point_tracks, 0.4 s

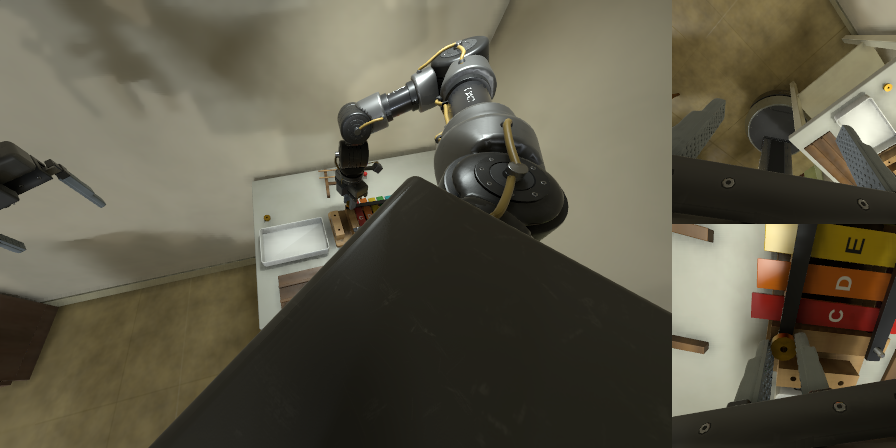R 47 -73 767, 1 54 84, 55 70 -45, 23. L -473 -5 380, 0 54 84, 66 -63 41, 110. Base. Head -49 57. Camera 690, 0 -54 -84
0: (350.4, 176.6, 0.666)
1: (345.0, 197.7, 0.777)
2: (352.3, 205.8, 0.757)
10: (-44.7, 166.9, 0.279)
11: (98.0, 197.5, 0.406)
12: (8.3, 245.8, 0.353)
base: (0.000, 0.000, 0.000)
head: (-0.851, 1.001)

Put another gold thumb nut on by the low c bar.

0: (350.1, 176.8, 0.667)
1: (349.3, 197.7, 0.778)
2: (347.2, 206.1, 0.758)
10: (-45.1, 166.8, 0.279)
11: (97.8, 197.4, 0.406)
12: (8.1, 245.8, 0.353)
head: (-0.849, 1.001)
